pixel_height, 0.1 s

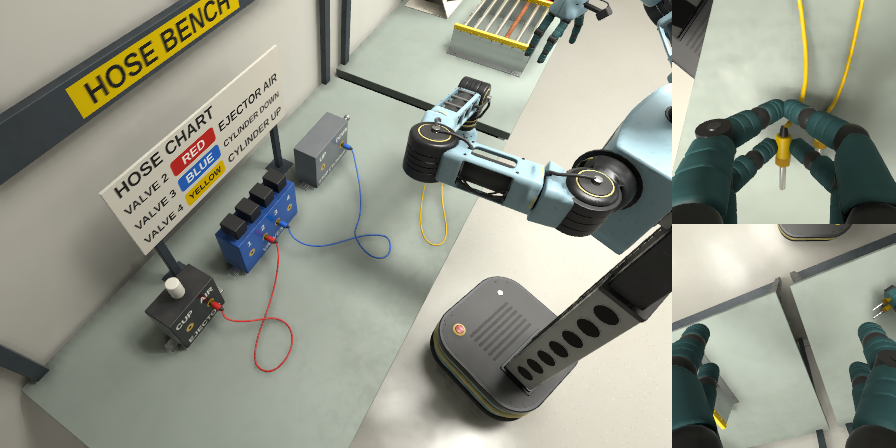R 541 598 956, 0 100 0, -78 0 -63, 112, tips 19 -66 131, 19 66 131, -19 66 131, -19 -66 131. L 326 862 788, -3 99 -16, -99 0 15, 0, tips 19 5 130, 19 -6 131, -19 -12 130, -19 12 131. Base. Camera 913, 1 82 57, 100 -1 0

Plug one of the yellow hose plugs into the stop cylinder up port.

R550044315 L451164056500500500500t500494497i500512495m500512495r500488495
